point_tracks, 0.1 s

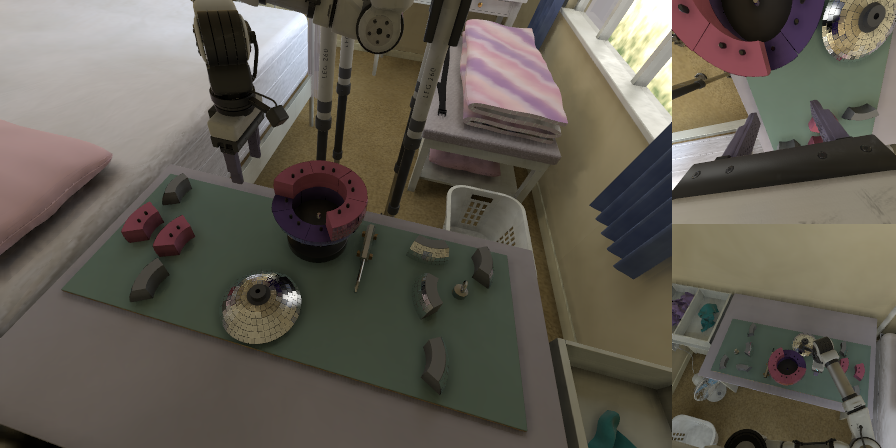R -174 -117 608, -7 64 77, -25 74 -63, 71. Base. Camera 604, 7 -64 -76
0: (234.7, 106.1, 0.516)
1: (255.1, 149.2, 0.637)
2: (235.0, 178.0, 0.580)
base: (0.000, 0.000, 0.000)

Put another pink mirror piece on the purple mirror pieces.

0: (223.8, 110.2, 0.515)
1: (250.2, 153.1, 0.636)
2: (221.1, 181.3, 0.579)
